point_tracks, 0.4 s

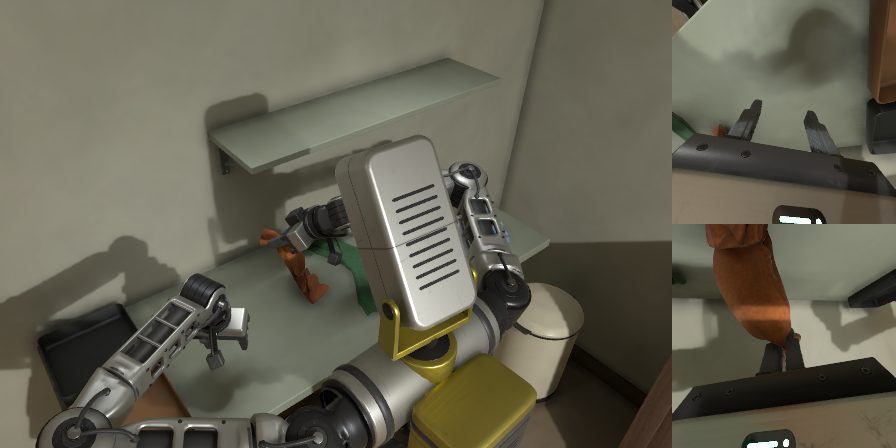R -135 39 1232, -72 30 63, -41 55 -73, 6. L -215 233 1073, 2 55 84, -100 -2 4, 60. Base. Camera 917, 0 -80 -60
0: (312.1, 224.5, 1.157)
1: (277.9, 236.8, 1.242)
2: (272.2, 243.5, 1.223)
10: (212.7, 316.9, 0.973)
11: (205.1, 341.1, 1.074)
12: (245.5, 342.3, 1.071)
base: (0.000, 0.000, 0.000)

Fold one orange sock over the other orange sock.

0: (317.1, 224.0, 1.093)
1: (278.3, 231.9, 1.176)
2: (272.3, 238.2, 1.158)
10: (212.7, 316.9, 0.972)
11: (205.2, 341.1, 1.074)
12: (245.5, 342.3, 1.071)
